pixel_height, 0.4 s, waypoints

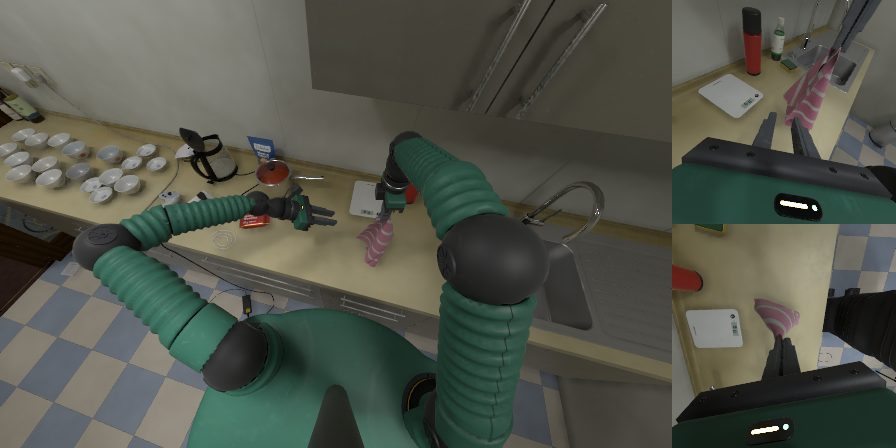R 152 587 387, 0 100 1, 1 1 -100, 2. L -15 665 426, 79 58 19, 23 0 -97, 27. Base. Camera 913, 0 86 52, 100 0 0

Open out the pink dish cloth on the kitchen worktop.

R388204380499531500499 L348212288503525475500 B500500500
